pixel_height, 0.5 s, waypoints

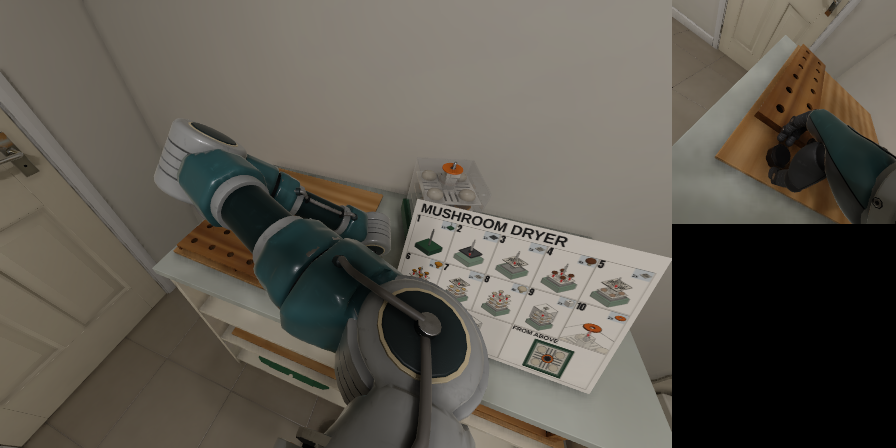R -29 578 378, 0 100 0, -92 0 39, 41, tips 15 19 125, 24 74 125, 6 75 125, -10 40 66, -22 39 60. Base. Head -68 45. Camera 613, 0 71 71, 100 0 0

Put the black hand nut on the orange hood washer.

R324277032500500500473t501522495i499487498m500489498r500500497l501500498 B500500500
